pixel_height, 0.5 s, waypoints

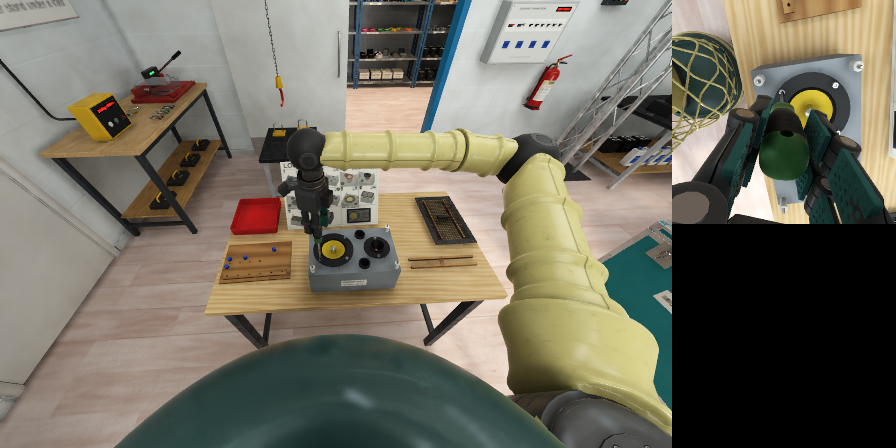R -56 474 422, 1 100 0, 37 0 93, 31. Base. Head -5 48. Camera 789, 0 74 67, 100 0 0

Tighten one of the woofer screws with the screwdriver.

R316225314501620500469 B500500500 E500500
